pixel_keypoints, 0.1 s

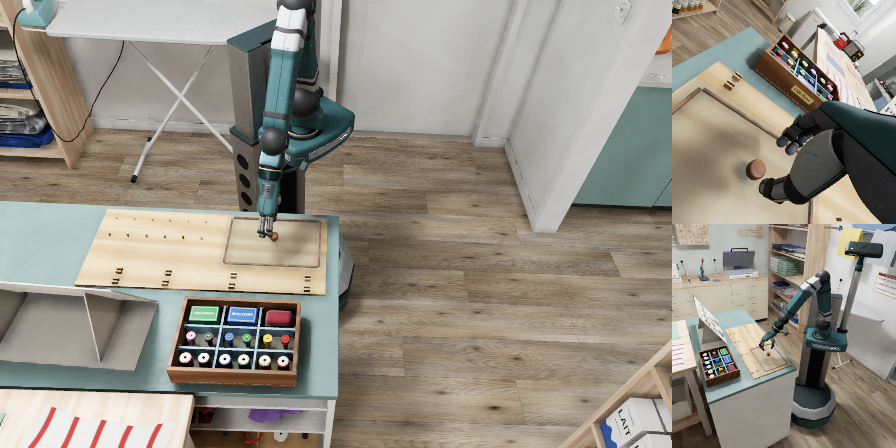R -181 5 1418, -6 68 73, -19 71 -68, 45, tips 15 17 124, 21 77 125, 4 77 125. Base. Camera 1133, 6 -68 -73

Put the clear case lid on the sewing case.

R436462511441494512434522508t500500500i500500500m500499500 B500500500
